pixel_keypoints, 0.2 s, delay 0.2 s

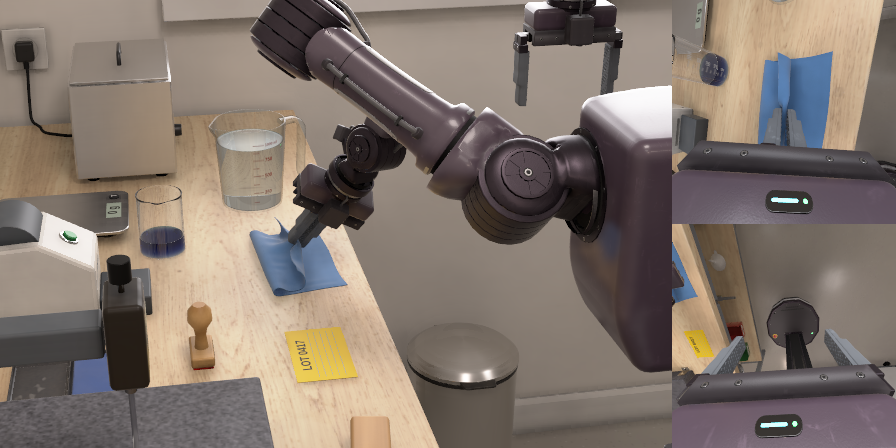R 307 -176 1508, 1 91 41, 99 -8 15, 110. L -54 18 1682, -53 60 60, 85 35 39, 7. Camera 752, -1 -91 -41

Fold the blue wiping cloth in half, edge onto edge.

R733172500679308500771299500 L524455508488531507475523508
